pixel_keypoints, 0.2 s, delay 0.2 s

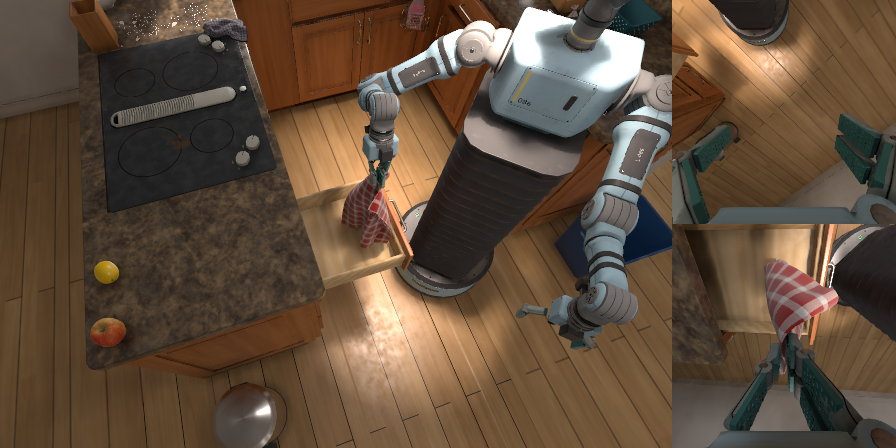R 117 -126 1049, 1 66 75, 95 -25 20, 7. L 500 246 873, 0 44 90, 89 40 -20, 120. Camera 1970, 0 -44 -90

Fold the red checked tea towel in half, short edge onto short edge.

R543382500536435501543432499 L737636500
